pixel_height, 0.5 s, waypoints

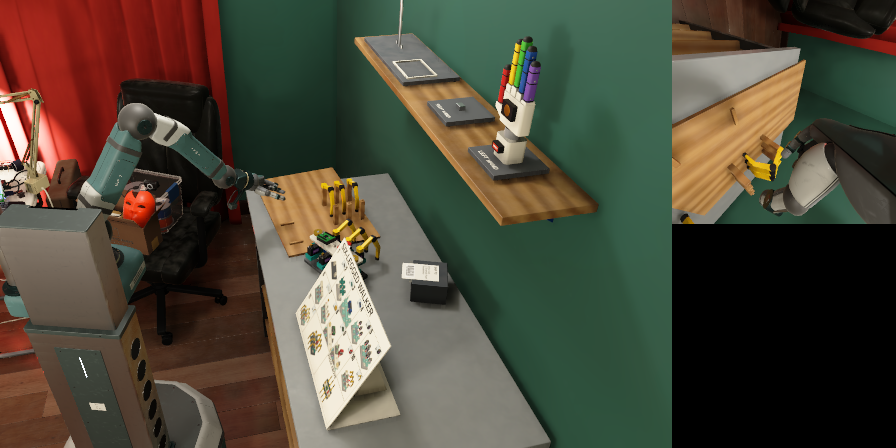R -184 1091 1707, 90 44 -2, -9 24 97, 34, tips 15 13 124, 16 81 125, 6 43 74. Base. Camera 1258, 0 58 81, 100 0 0

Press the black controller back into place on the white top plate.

R281193167500502500499t500501500i500500500m500500499 B402498530
